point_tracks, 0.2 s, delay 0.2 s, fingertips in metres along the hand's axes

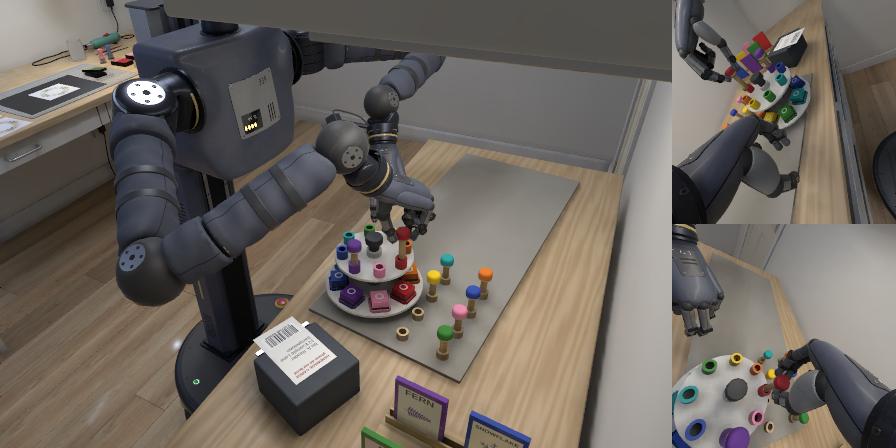R 112 14 857, 6 80 60, 93 -27 25, 18, tips 15 29 125, 24 61 126, 6 62 125, -10 43 56, -22 42 51. L 88 -32 1089, 4 82 57, -1 -57 82, 41, tips 16 -19 124, 23 -74 125, 6 -75 125, -10 -41 66, -22 -38 59. Base. Camera 1479, -4 -82 -58
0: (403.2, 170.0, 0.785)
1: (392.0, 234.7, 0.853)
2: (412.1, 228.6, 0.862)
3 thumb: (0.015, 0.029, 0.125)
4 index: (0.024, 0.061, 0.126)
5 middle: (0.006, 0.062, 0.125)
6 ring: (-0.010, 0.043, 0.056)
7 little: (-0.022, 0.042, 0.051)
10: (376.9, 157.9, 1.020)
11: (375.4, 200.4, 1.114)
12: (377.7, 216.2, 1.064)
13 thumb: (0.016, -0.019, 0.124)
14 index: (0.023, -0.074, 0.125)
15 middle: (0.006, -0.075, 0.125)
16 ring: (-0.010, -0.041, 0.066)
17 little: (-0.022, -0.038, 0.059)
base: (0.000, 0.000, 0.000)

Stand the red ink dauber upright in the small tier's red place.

0: (403.2, 172.9, 0.788)
1: (396.1, 235.9, 0.857)
2: (408.0, 232.3, 0.863)
3 thumb: (0.016, 0.042, 0.121)
4 index: (0.023, 0.053, 0.124)
5 middle: (0.006, 0.057, 0.123)
6 ring: (-0.010, 0.043, 0.055)
10: (376.8, 157.8, 1.020)
11: (375.3, 200.4, 1.113)
12: (377.6, 216.1, 1.064)
13 thumb: (0.015, -0.019, 0.124)
17 little: (-0.021, -0.038, 0.059)
